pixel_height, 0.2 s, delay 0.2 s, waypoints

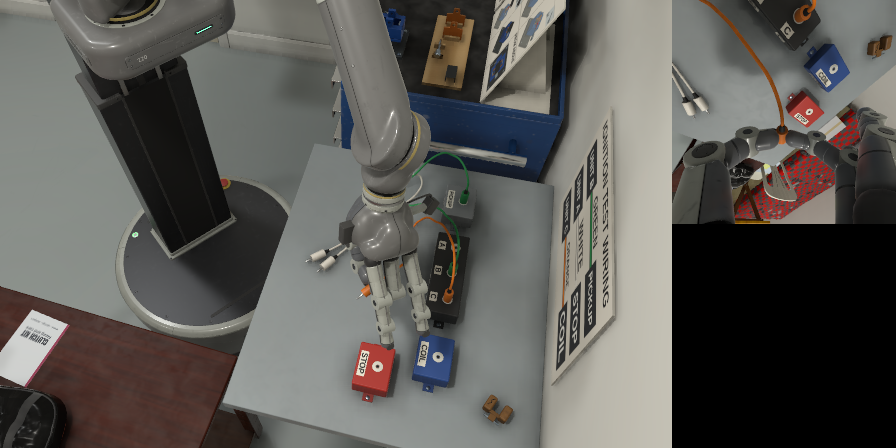R 42 840 435, -6 96 -29, 46 -23 -86, 7, tips 0 -18 158, 30 102 174, 0 12 160, -30 99 175. Base. Camera 976, -2 83 55, 100 2 0

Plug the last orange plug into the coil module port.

R390291148513512475493t500517489i500500500m500474481r500500500 B500500500
